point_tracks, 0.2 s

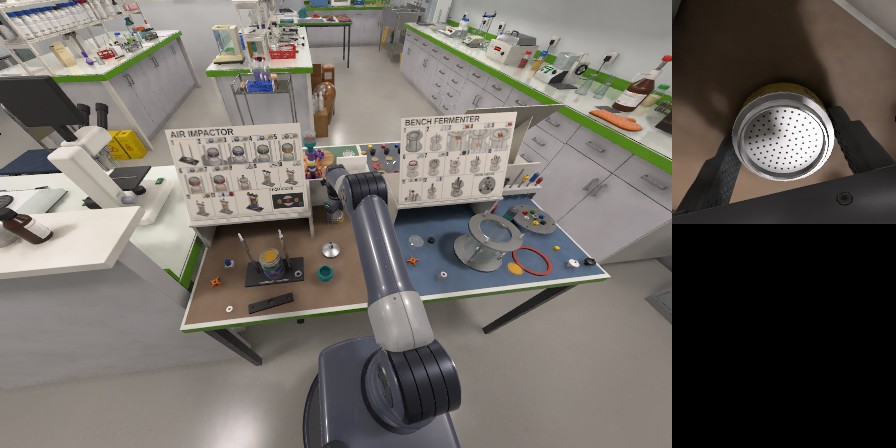R 0 -37 1000, 0 66 75, 56 -63 55, 72. Base. Head -6 49. Camera 751, 0 -66 -76
0: (334.9, 194.5, 0.909)
1: (329.1, 221.2, 0.975)
2: (340.6, 208.7, 1.025)
base: (0.000, 0.000, 0.000)
head: (-0.106, 0.855)

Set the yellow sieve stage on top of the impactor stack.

0: (334.8, 193.0, 0.904)
1: (329.5, 219.3, 0.972)
2: (340.0, 207.9, 1.018)
